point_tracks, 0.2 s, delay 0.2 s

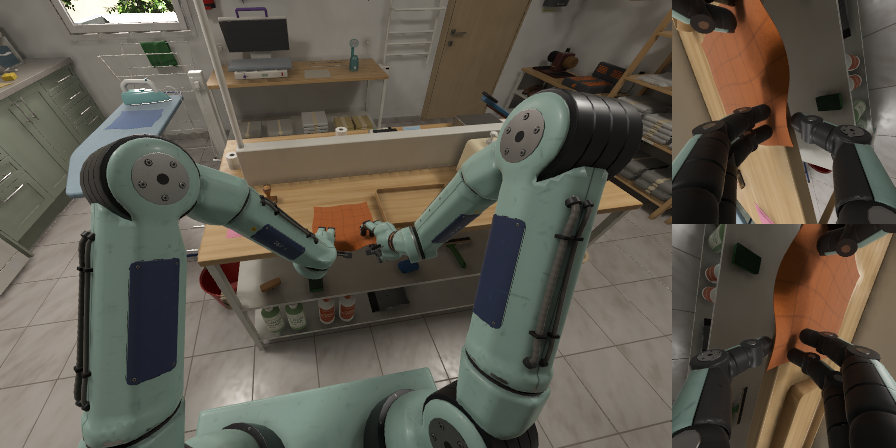R 120 55 884, -28 4 96, -31 -95 -5, 25, tips 0 -25 176, 15 29 177, -15 15 179. L -30 80 869, 7 2 100, -6 100 -2, 24, tips 0 20 176, 15 -26 178, -15 -27 178. Camera 1585, 0 -69 -72
0: (386.3, 240.0, 0.768)
1: (371.8, 245.3, 0.885)
2: (367.8, 232.9, 0.882)
3: (0.000, -0.025, 0.176)
4: (0.015, 0.029, 0.177)
5: (-0.015, 0.015, 0.179)
10: (321.8, 249.7, 0.749)
11: (325.6, 253.3, 0.869)
12: (326.5, 240.3, 0.869)
13: (0.000, 0.020, 0.176)
14: (0.015, -0.026, 0.178)
15: (-0.015, -0.027, 0.178)

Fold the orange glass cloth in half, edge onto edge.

0: (386.4, 240.7, 0.770)
1: (371.0, 243.6, 0.886)
2: (368.8, 236.8, 0.885)
3: (0.000, -0.024, 0.175)
4: (0.015, 0.027, 0.177)
5: (-0.015, 0.007, 0.177)
10: (321.8, 249.9, 0.751)
11: (325.8, 250.0, 0.870)
12: (326.2, 244.1, 0.870)
13: (0.000, -0.002, 0.167)
14: (0.015, -0.005, 0.172)
15: (-0.015, -0.008, 0.172)
